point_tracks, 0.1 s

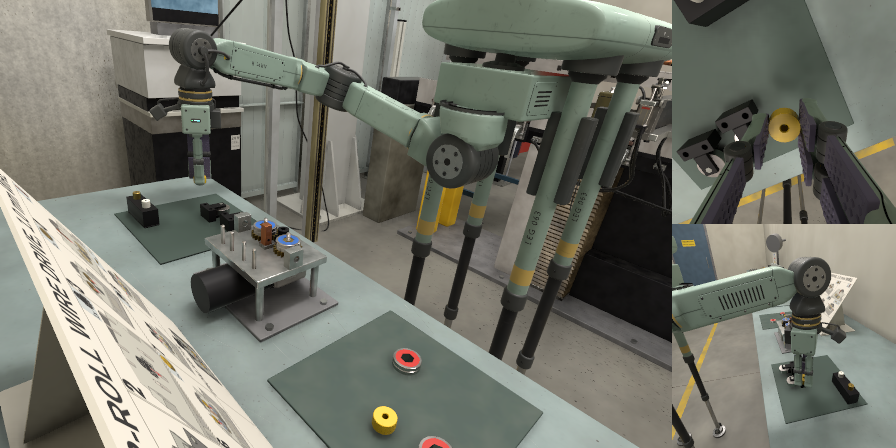R -292 -109 876, -9 90 43, -26 -44 86, 24. Base. Camera 390, 9 -90 -43
0: (195.6, 115.2, 0.824)
1: (198.3, 175.5, 0.857)
2: (198.8, 168.7, 0.895)
base: (0.000, 0.000, 0.000)

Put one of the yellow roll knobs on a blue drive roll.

0: (198.5, 112.0, 0.807)
1: (202.8, 172.7, 0.845)
2: (200.5, 167.8, 0.871)
